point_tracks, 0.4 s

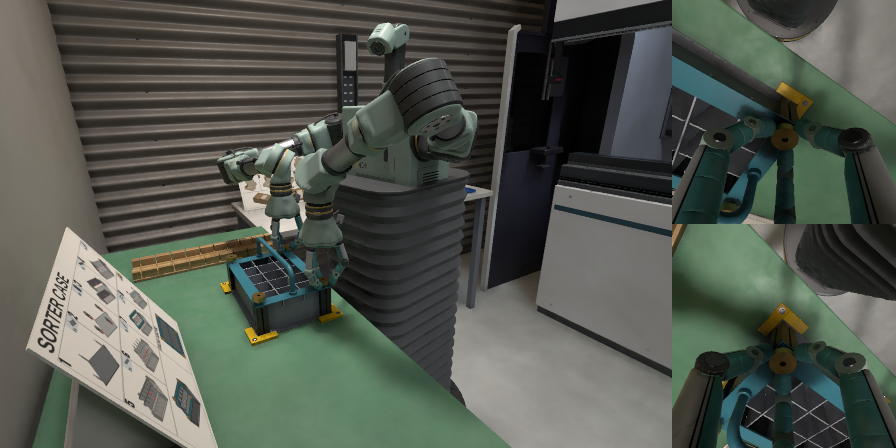R -143 61 1031, 2 95 32, 65 23 -72, 24, tips 0 -21 146, 17 10 146, -18 9 146. L -31 125 831, 3 95 31, 100 -3 1, 24, tips 0 21 147, 17 -8 146, -18 -9 146. Base. Camera 472, -3 -95 -32
0: (281.1, 203.6, 0.992)
1: (280.0, 242.4, 1.047)
2: (288.6, 246.7, 1.015)
3: (0.000, -0.021, 0.146)
4: (0.017, 0.010, 0.146)
5: (-0.018, 0.009, 0.146)
10: (319.2, 228.1, 0.794)
11: (331.2, 277.6, 0.831)
12: (311.8, 278.3, 0.831)
13: (0.000, 0.021, 0.147)
14: (0.017, -0.008, 0.146)
15: (-0.018, -0.009, 0.146)
base: (0.000, 0.000, 0.000)

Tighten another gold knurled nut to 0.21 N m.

0: (280.8, 202.7, 0.994)
1: (273.1, 244.1, 1.031)
2: (294.8, 243.4, 1.032)
3: (0.000, -0.029, 0.146)
4: (0.025, 0.014, 0.146)
5: (-0.026, 0.015, 0.146)
10: (318.8, 227.3, 0.794)
11: (329.4, 272.1, 0.855)
12: (312.6, 282.4, 0.808)
13: (0.000, 0.029, 0.146)
14: (0.025, -0.014, 0.146)
15: (-0.026, -0.015, 0.146)
